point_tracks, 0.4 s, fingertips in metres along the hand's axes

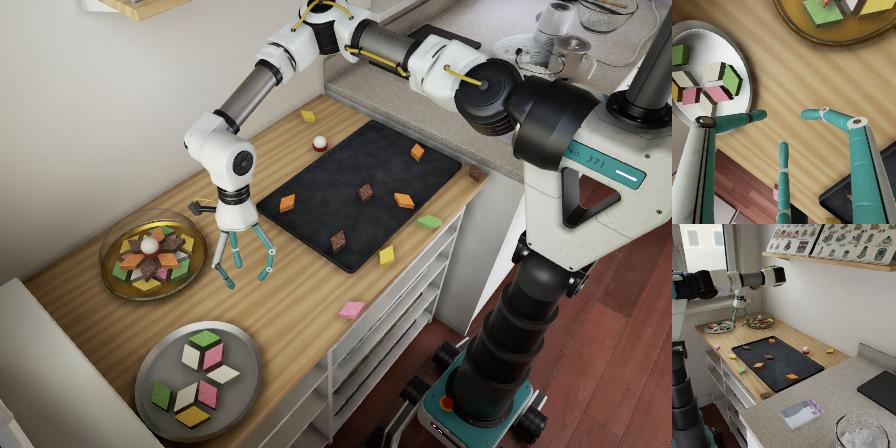R -201 110 1022, -3 80 60, 56 -48 67, 60, tips 0 -36 200, 31 18 199, -31 18 200. Base. Camera 915, 0 -67 -74
0: (237.7, 230.1, 0.950)
1: (229.8, 284.0, 0.995)
2: (255.3, 263.7, 1.048)
3 thumb: (0.000, -0.036, 0.200)
4 index: (0.031, 0.018, 0.199)
5 middle: (-0.031, 0.018, 0.200)
base: (0.000, 0.000, 0.000)

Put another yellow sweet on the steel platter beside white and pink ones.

0: (264.0, 205.5, 0.994)
1: (250.9, 254.1, 1.050)
2: (282.3, 241.9, 1.087)
3 thumb: (0.000, -0.037, 0.200)
4 index: (0.031, 0.019, 0.199)
5 middle: (-0.032, 0.018, 0.200)
